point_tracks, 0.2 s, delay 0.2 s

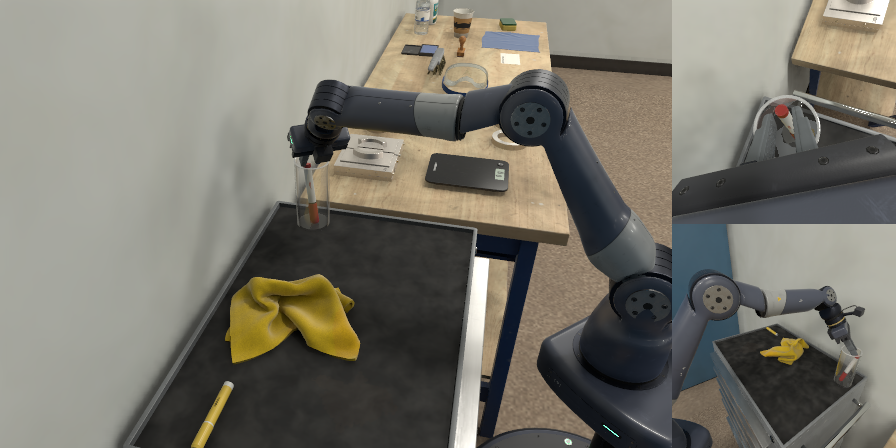R -53 -136 1247, -20 32 93, 94 -19 27, 22. Camera 756, 0 -82 -57
0: (319.8, 131.3, 1.136)
1: (300.1, 159.4, 1.241)
2: (319.2, 156.2, 1.253)

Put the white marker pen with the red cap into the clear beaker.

0: (322.3, 104.3, 1.088)
1: (300.3, 136.2, 1.193)
2: (322.6, 132.6, 1.205)
